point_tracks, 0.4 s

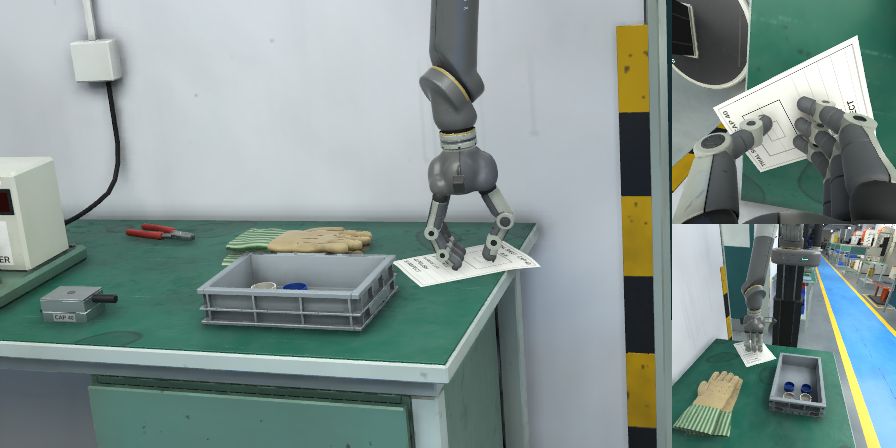R 226 42 1859, 15 95 26, -97 8 24, 30, tips 0 -28 176, 30 25 178, 0 25 178, -30 25 178. Camera 1418, -10 -96 -27
0: (462.5, 178.9, 1.827)
1: (486.1, 247.4, 1.853)
2: (456.3, 249.8, 1.865)
3: (0.000, -0.028, 0.176)
4: (0.030, 0.025, 0.178)
5: (0.000, 0.025, 0.178)
6: (-0.030, 0.025, 0.178)

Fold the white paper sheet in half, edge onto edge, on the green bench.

0: (462.2, 184.8, 1.803)
1: (486.9, 254.8, 1.824)
2: (456.4, 256.0, 1.844)
3: (0.000, -0.027, 0.175)
4: (0.030, 0.028, 0.179)
5: (0.000, 0.027, 0.179)
